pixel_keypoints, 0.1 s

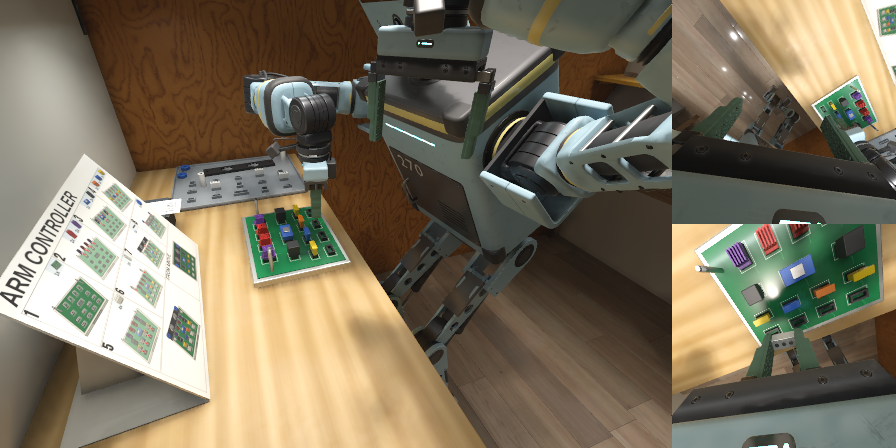R -46 -36 741, 0 84 55, -12 -54 83, 29. L 105 -108 413, 0 84 54, -85 -29 45, 110. Base. Camera 1293, 0 -84 -54

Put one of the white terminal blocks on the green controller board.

R490425496493505501488491490 L597206500
